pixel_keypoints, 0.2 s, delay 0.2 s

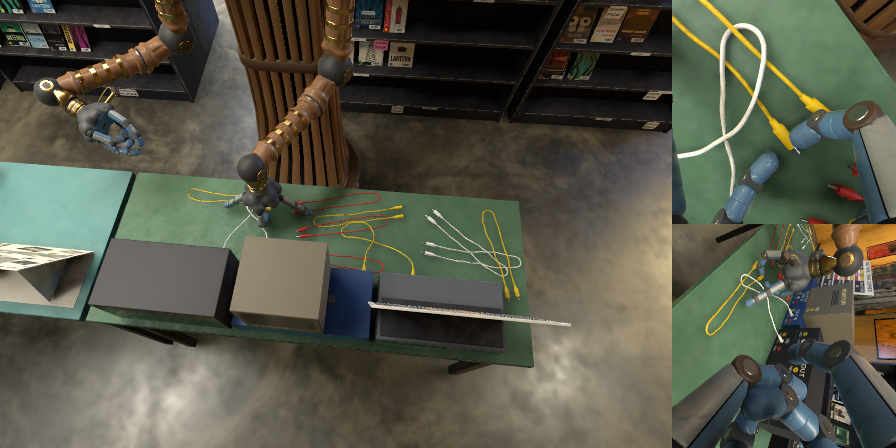R -617 -240 1249, 82 54 17, -21 57 -79, 0, tips 0 17 152, 17 0 179, 0 -24 111, -17 0 179. L -235 -46 1410, 3 40 92, 11 -91 40, 24, tips 0 21 161, 146 0 158, 0 -22 162, -144 0 159. Base. Camera 2061, -3 -41 -91

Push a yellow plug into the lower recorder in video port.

R266350500t500502499i500501500m500498502r500500500 L426455505434474502432486505t500498502i500500500m500504500r498500498 B500500500
